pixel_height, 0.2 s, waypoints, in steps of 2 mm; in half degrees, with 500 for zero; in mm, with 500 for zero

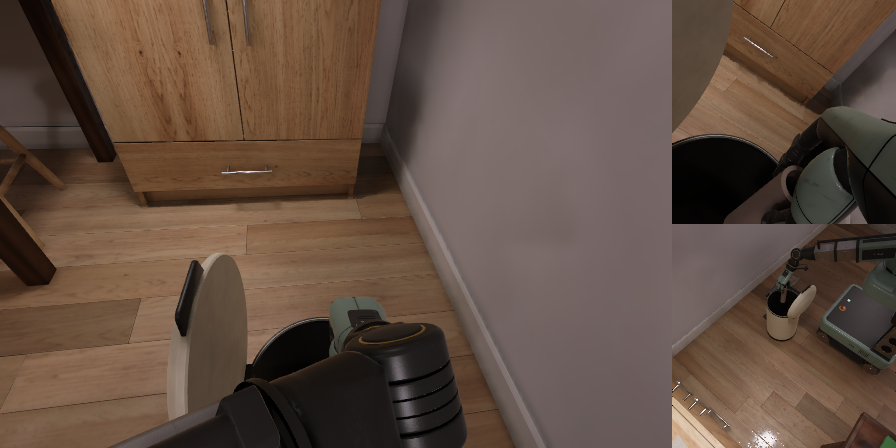R 41 438 198, 0 100 0, -7 0 100, 27, tips 15 23 125, 21 65 126, 4 66 125, -12 60 122. Camera 900, 5 70 71, 100 -7 0

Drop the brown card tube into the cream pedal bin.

R339366217500500500486t501512498i499491498m500497499r500500500
